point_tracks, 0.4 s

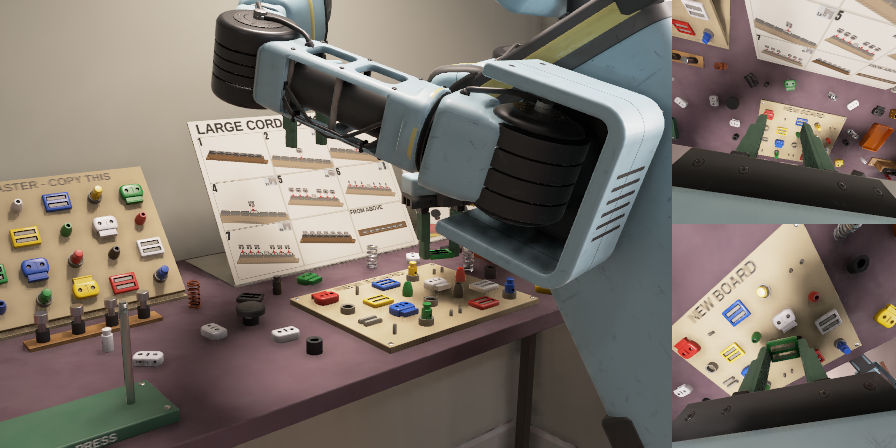R 162 40 1134, 2 97 23, 96 -8 25, 39. L -47 -136 1150, 0 97 24, 80 -15 58, 47. Base. Camera 397, 0 -97 -24
0: (439.7, 172.9, 1.106)
1: (420.8, 250.2, 1.127)
2: (455.7, 247.0, 1.142)
10: (304.5, 60.3, 1.121)
11: (322.6, 136.0, 1.170)
12: (288.0, 139.3, 1.131)
base: (0.000, 0.000, 0.000)

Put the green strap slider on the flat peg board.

0: (398.2, 182.6, 1.033)
1: (382.6, 265.8, 1.049)
2: (411.5, 261.1, 1.072)
10: (304.7, 60.4, 1.121)
11: (322.7, 136.1, 1.170)
12: (288.1, 139.4, 1.131)
